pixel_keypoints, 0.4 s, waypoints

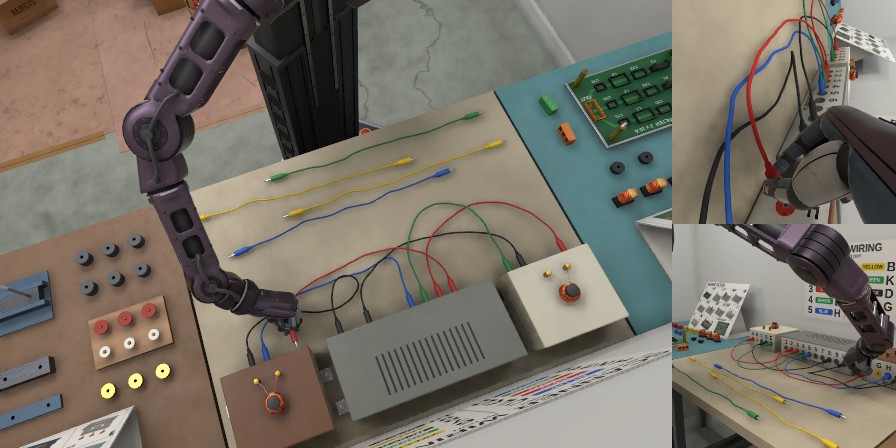R -89 204 918, 25 82 52, 94 -33 8, 1, tips 12 30 105, 13 50 105, 6 37 56, -9 35 50, -18 34 45. Base. Camera 965, -5 -36 -93

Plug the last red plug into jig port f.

R435589497451660498458656497t500507498i501494498m500500500r500500500l500500500 B500500500
